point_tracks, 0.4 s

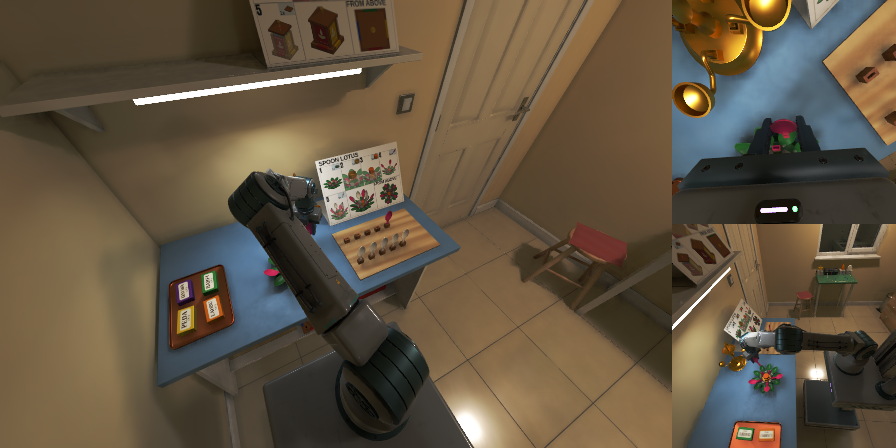R -112 28 992, 1 69 72, 97 16 -17, 34. Base. Camera 1628, 0 -69 -72
0: (304.9, 208.3, 0.905)
1: (301.5, 228.7, 0.997)
2: (314.0, 230.9, 0.988)
base: (0.000, 0.000, 0.000)

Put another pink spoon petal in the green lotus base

0: (297.2, 213.7, 0.903)
1: (298.0, 234.7, 0.990)
2: (302.6, 235.7, 0.986)
